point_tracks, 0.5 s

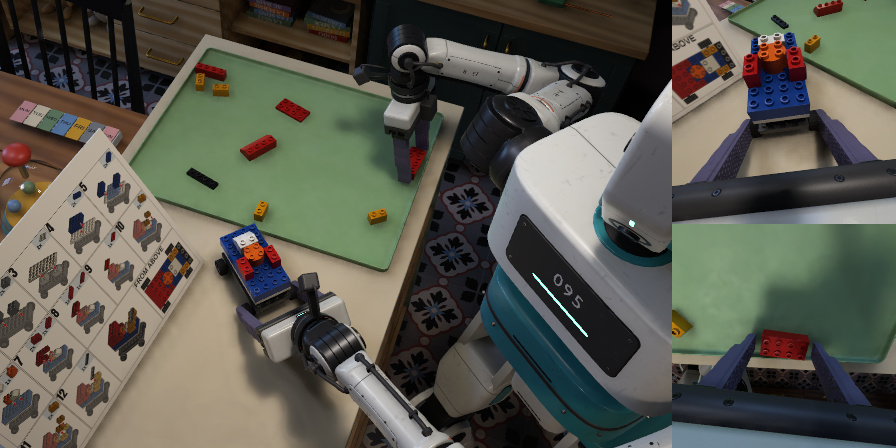R 147 -121 1440, 12 64 76, 42 -72 54, 80. L -107 128 1248, -43 -17 89, 86 -39 34, 89. Base. Camera 1110, 5 -58 -81
0: (409.8, 111.2, 1.349)
1: (402.6, 177.2, 1.413)
2: (422.1, 141.2, 1.467)
10: (297.6, 321.7, 1.141)
11: (298.7, 287.0, 1.266)
12: (239.5, 315.1, 1.229)
base: (0.000, 0.000, 0.000)

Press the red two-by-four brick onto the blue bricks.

0: (407.9, 109.4, 1.344)
1: (403.4, 170.7, 1.415)
2: (418.0, 144.6, 1.455)
10: (297.6, 321.6, 1.141)
11: (296.2, 288.2, 1.264)
12: (242.2, 313.8, 1.231)
